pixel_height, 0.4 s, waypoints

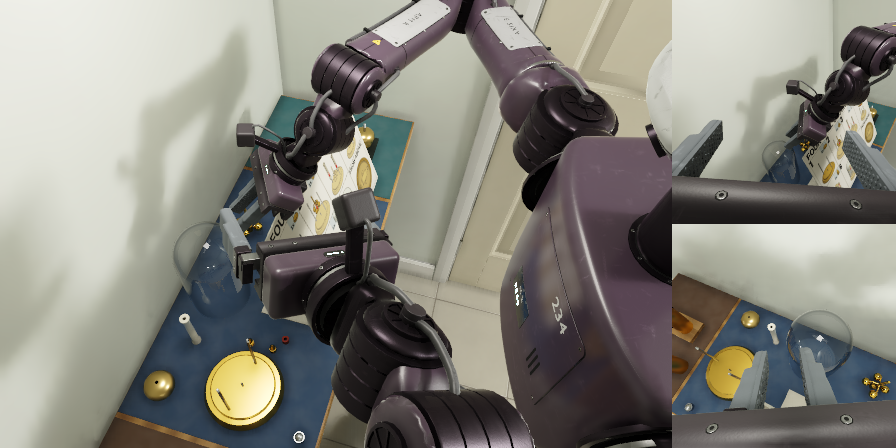R -153 680 486, -65 74 -16, -24 0 97, 28. L -48 425 302, -40 36 84, 91 27 31, 110. Base. Camera 1017, 0 82 57, 100 0 0

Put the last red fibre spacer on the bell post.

R245298260512493466500 L288216592500500500500 B500500500
